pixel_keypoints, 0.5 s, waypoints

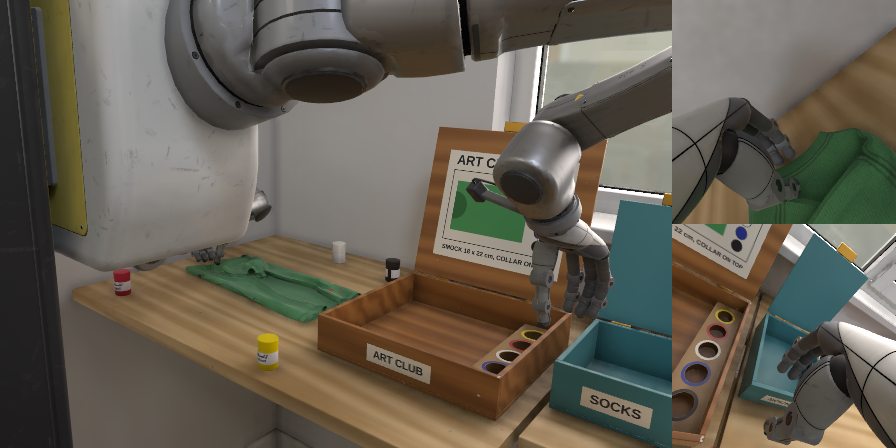R 301 116 782, -3 97 25, 82 -12 56, 56, tips 13 15 134, 25 87 135, 6 87 135, -11 87 132. L -310 83 1452, -3 97 24, 74 18 -65, 23, tips 15 -31 134, 25 -70 135, 6 -71 135, -11 -71 131. Base. Camera 471, 2 -97 -25

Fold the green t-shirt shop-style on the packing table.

R731498500703635501735619498t500500500i500500500m500500500r500500500 L375485502381557504373552501t500501500i500500500m500500500r500501500 B500500500
